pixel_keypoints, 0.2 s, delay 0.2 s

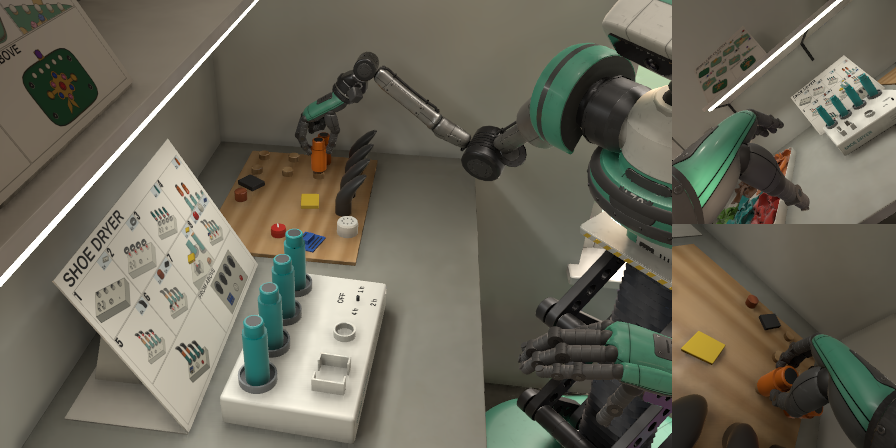R -40 -175 1604, -1 84 54, -100 -4 6, 28, tips 15 25 124, 24 68 125, 6 68 125, -10 41 57, -22 41 52. L 255 175 757, -59 56 58, 75 65 14, 96, tips 15 12 123, 21 -106 124, 4 -106 125, -13 -107 122, -28 -104 102. Base. Camera 806, 1 -84 -54

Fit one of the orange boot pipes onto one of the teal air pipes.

R477296455486372458470372457t502524493i498486496m500487495r500502498l500501498 L825660500 B500500500
